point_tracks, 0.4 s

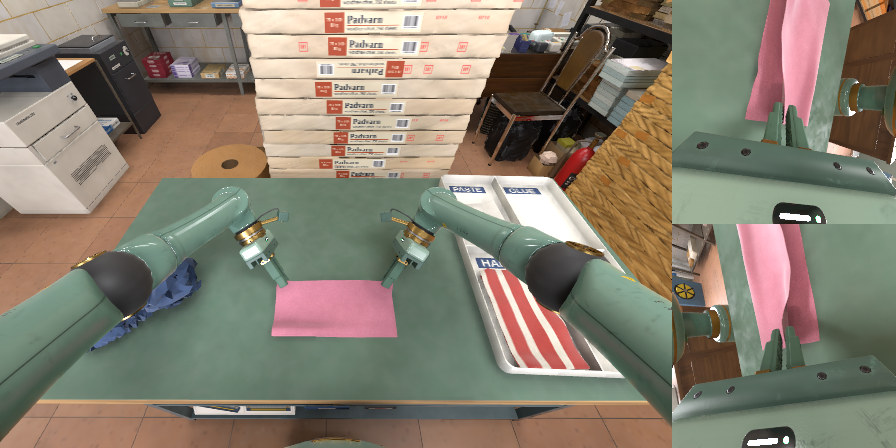R 122 138 660, -50 84 21, 0 -24 97, 7. L -129 137 662, 50 84 21, -1 25 -97, 7. Base. Head 0 48. Camera 1455, 0 -67 -74
0: (413.6, 239.0, 0.635)
1: (386.5, 282.7, 0.647)
2: (384.5, 277.7, 0.673)
10: (253.7, 238.5, 0.637)
11: (280.5, 282.1, 0.649)
12: (282.7, 277.1, 0.675)
base: (0.000, 0.000, 0.000)
head: (0.001, 0.836)

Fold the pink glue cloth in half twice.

0: (413.5, 237.3, 0.636)
1: (387.4, 283.1, 0.638)
2: (383.5, 273.4, 0.688)
10: (253.5, 236.7, 0.637)
11: (279.2, 282.8, 0.639)
12: (283.4, 273.0, 0.689)
head: (0.000, 0.836)
